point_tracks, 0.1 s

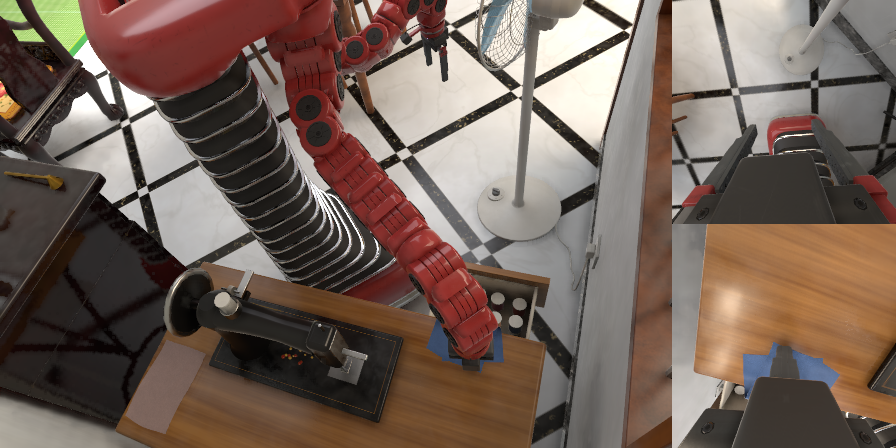R 283 293 1017, 25 53 81, -96 3 28, 0. L 307 -470 1486, 25 53 81, 40 71 -58, 80. Camera 1811, -26 -53 -81
0: (469.7, 345.1, 0.920)
1: (476.3, 364.2, 1.014)
2: (466.4, 363.7, 1.020)
10: (432.3, 35.2, 1.389)
11: (444.7, 77.0, 1.457)
12: (427.5, 59.8, 1.516)

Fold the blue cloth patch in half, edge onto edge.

0: (469.2, 344.0, 0.915)
1: (485.6, 363.8, 1.004)
2: (456.3, 362.5, 1.020)
10: (432.2, 35.2, 1.389)
11: (444.7, 77.0, 1.457)
12: (427.4, 59.9, 1.516)
